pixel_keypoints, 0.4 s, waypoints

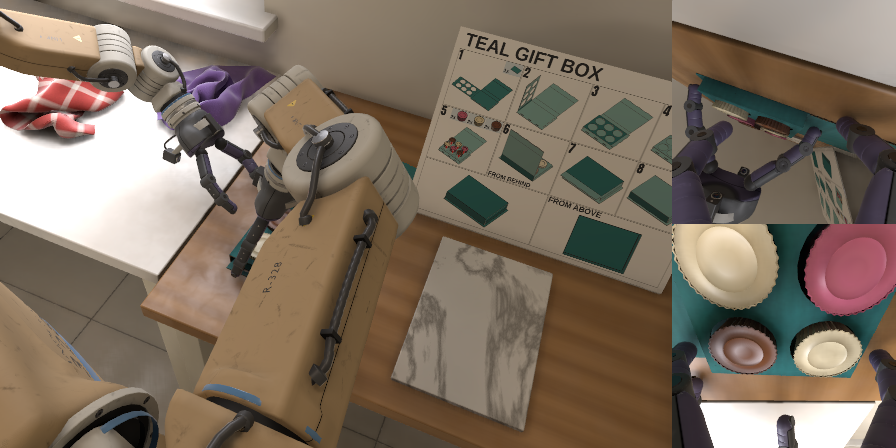R -112 14 890, -29 53 79, -42 67 -61, 126, tips 0 -84 141, 0 83 141. L -147 -52 920, 61 78 13, 33 -40 86, 93, tips 0 55 146, 0 -55 147. Base. Camera 710, 6 -65 -76

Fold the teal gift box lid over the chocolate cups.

R444445500449468499405559502t500515506i500486506 L363364501425434503392471498t500502500i500500500
